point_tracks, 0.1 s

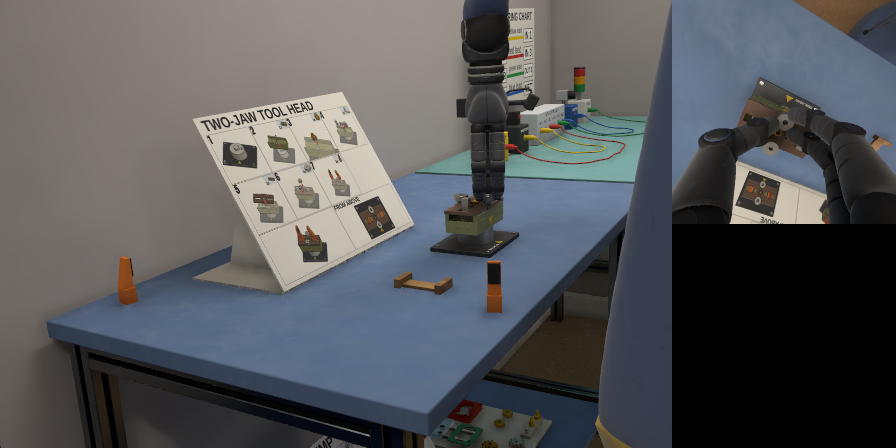R 262 -64 1268, 7 97 25, -18 26 -95, 9, tips 0 -17 176, 15 14 177, -15 14 177. Camera 1233, -7 -97 -25
0: (485.8, 115.8, 1.239)
1: (487.0, 184.0, 1.282)
2: (487.2, 187.5, 1.255)
3: (0.000, -0.017, 0.176)
4: (0.015, 0.014, 0.177)
5: (-0.015, 0.014, 0.177)

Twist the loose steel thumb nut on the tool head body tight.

0: (486.1, 117.4, 1.239)
1: (489.4, 186.1, 1.277)
2: (485.4, 188.5, 1.260)
3: (0.000, -0.014, 0.175)
4: (0.015, 0.013, 0.176)
5: (-0.015, 0.013, 0.177)
